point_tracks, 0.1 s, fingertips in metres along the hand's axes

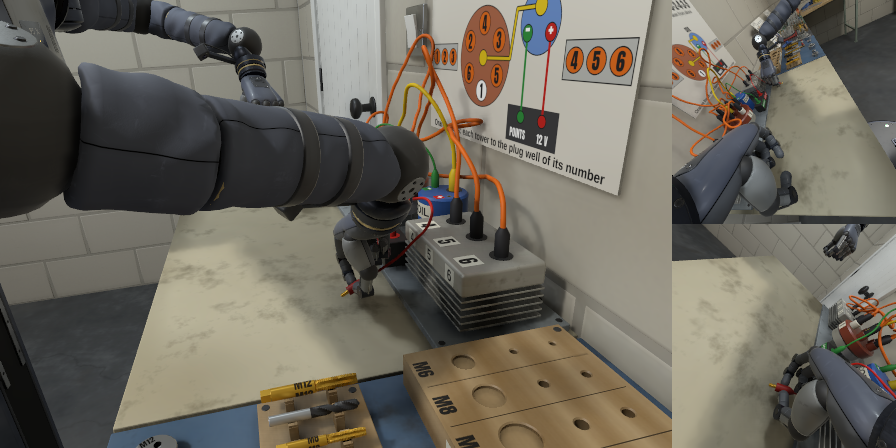R 30 89 596, 10 92 38, -26 -34 90, 0, tips 17 35 106, 20 56 108, 7 44 66, -10 41 59, -21 40 53. L -173 -175 948, -9 96 28, -53 -28 80, 11, tips 17 -29 106, 18 -65 107, 7 -44 74, -10 -40 66, -22 -39 59. Base. Camera 321, -6 -93 -37
0: (349.6, 205.5, 0.551)
1: (359.7, 293.9, 0.587)
2: (355.1, 286.7, 0.605)
3 thumb: (0.017, 0.035, 0.106)
4 index: (0.020, 0.056, 0.108)
5 middle: (0.007, 0.044, 0.066)
6 ring: (-0.010, 0.041, 0.059)
7 little: (-0.021, 0.040, 0.053)
10: (255.1, 80.6, 0.915)
11: (250.3, 139.1, 0.961)
12: (255.9, 141.1, 0.936)
13 thumb: (0.017, -0.029, 0.106)
14 index: (0.018, -0.065, 0.107)
15 middle: (0.007, -0.044, 0.074)
16 ring: (-0.010, -0.040, 0.066)
17 little: (-0.022, -0.039, 0.059)
base: (0.000, 0.000, 0.000)

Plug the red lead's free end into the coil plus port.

0: (339.6, 191.6, 0.542)
1: (360.4, 279.5, 0.581)
2: (355.4, 272.6, 0.599)
3 thumb: (0.019, 0.045, 0.101)
4 index: (0.021, 0.045, 0.101)
5 middle: (0.007, 0.044, 0.064)
6 ring: (-0.010, 0.042, 0.056)
7 little: (-0.021, 0.041, 0.052)
10: (255.0, 80.5, 0.915)
11: (250.2, 139.1, 0.961)
12: (255.9, 141.0, 0.936)
14 index: (0.017, -0.065, 0.107)
15 middle: (0.007, -0.044, 0.073)
17 little: (-0.021, -0.039, 0.059)
